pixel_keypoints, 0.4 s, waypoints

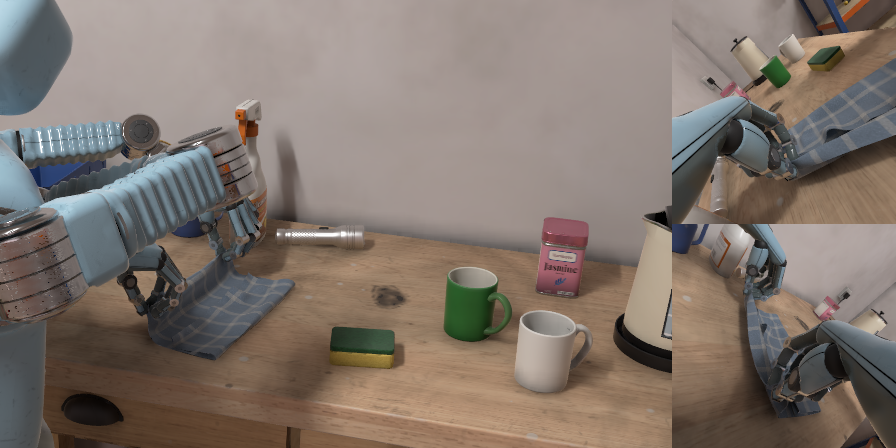R -284 121 1527, 0 91 41, 85 -21 48, 0, tips 16 79 126, 26 91 128, 6 93 127, -11 90 122, -28 93 106. L -184 46 1722, 1 93 37, -96 -10 26, 0, tips 16 -76 127, 25 -90 128, 7 -90 127, -11 -90 123, -27 -93 106. Camera 1643, 5 -92 -38

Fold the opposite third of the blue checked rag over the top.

R319506494319617494331612493t501507497i498494498m500498500r500500500l500500500 L400437494397534494408536494t501494498i499504499m500503499r500500500l500500500
